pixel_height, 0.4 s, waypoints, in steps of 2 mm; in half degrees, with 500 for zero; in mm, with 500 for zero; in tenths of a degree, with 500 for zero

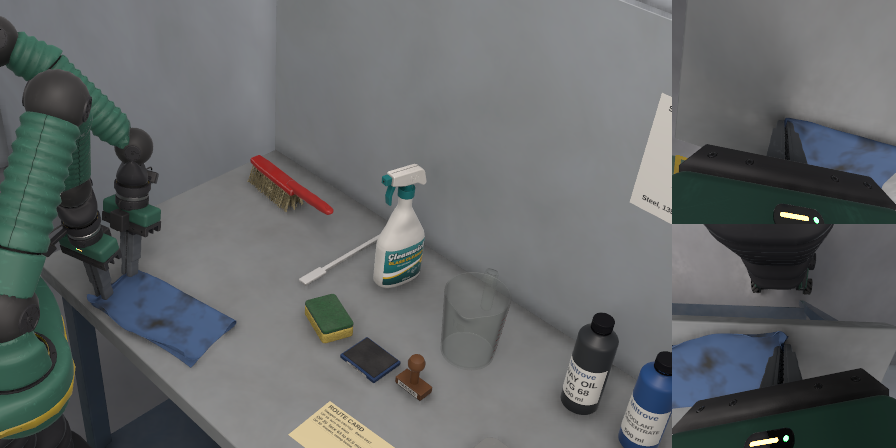R -393 1235 1371, 11 99 7, -85 5 52, 4. L -354 1234 1438, -7 97 -22, 86 -5 -51, 2. Base. Camera 2130, 3 61 79, 100 -5 0

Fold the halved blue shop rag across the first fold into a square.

R106282460499500500496 L132260461501500500498 B500500500
